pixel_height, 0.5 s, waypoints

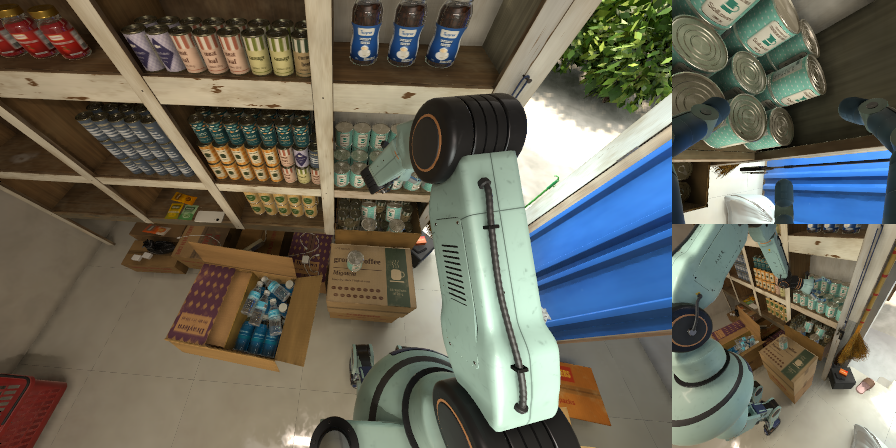R 275 567 609, 64 39 66, 76 -46 -46, 97, tips 0 -56 146, 49 29 146, -49 28 146. Base. Camera 1079, 0 85 53, 100 0 0

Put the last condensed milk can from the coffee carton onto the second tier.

R391191464493489506502t500498500i502501500m499501500 B500500500
